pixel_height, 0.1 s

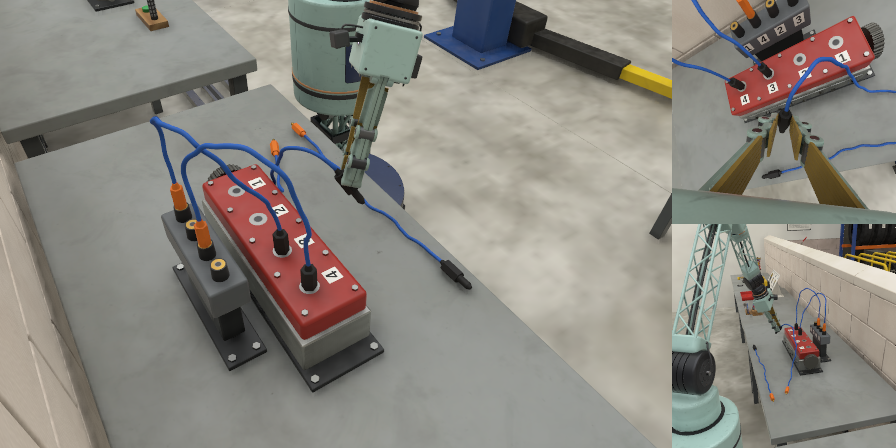R 27 584 733, -23 91 -35, -11 33 94, 24. Camera 798, 0 70 72, 100 0 0

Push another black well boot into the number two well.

R337162216502491517476
